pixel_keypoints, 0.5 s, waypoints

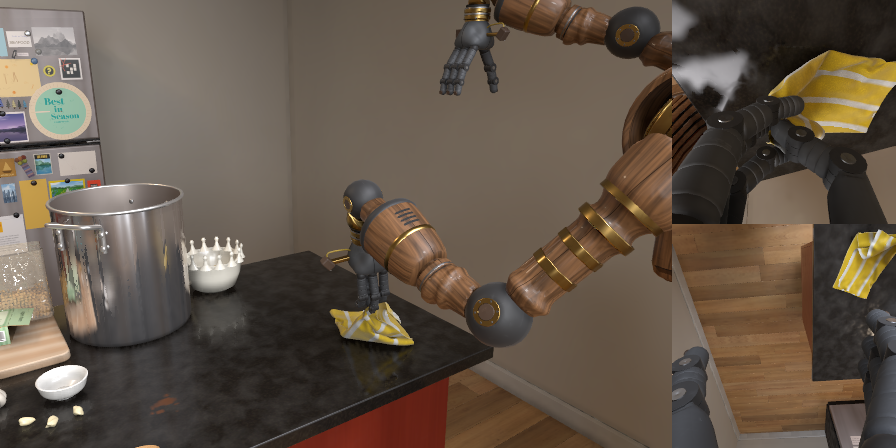R 323 -324 1289, 0 96 28, -83 16 -54, 126, tips 0 -75 145, 23 74 147, 0 74 147, -23 74 147. L 70 162 1143, 8 90 44, -28 -40 87, 0, tips 0 -1 141, 23 6 142, 0 -15 150, -23 6 142. Camera 1514, 0 -96 -28

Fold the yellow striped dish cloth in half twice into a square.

R638215500 L527557481528629481529637480t500488493i500500500m500522492r500499500
